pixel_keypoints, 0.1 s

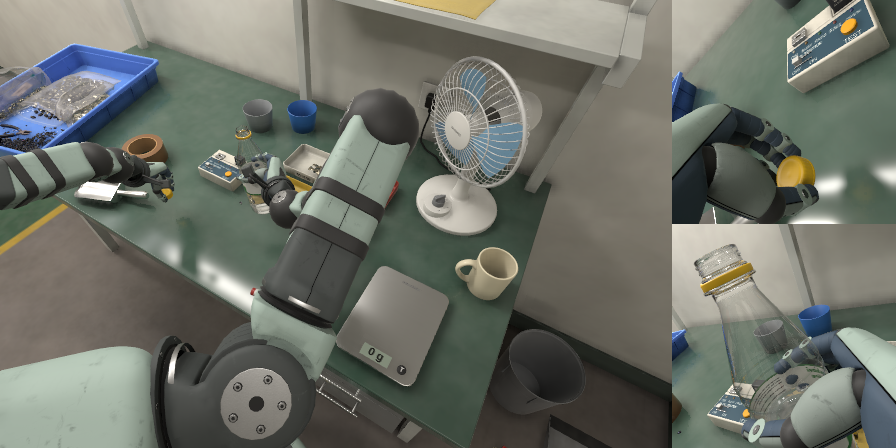R -192 -121 795, -84 -10 54, 45 -69 57, 46, tips 13 11 104, 18 68 105, 3 70 105, -11 71 102. L -422 -79 903, -1 63 78, 0 78 -63, 23, tips 12 -20 104, 19 -55 105, 4 -57 106, -10 -50 102. Camera 1485, 1 -63 -78

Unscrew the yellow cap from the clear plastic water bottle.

R473407487428414512442396498t503536489i500479496m500487497r501495500 L318411528333470531337457520t501477493i499514496m501511496r500500500
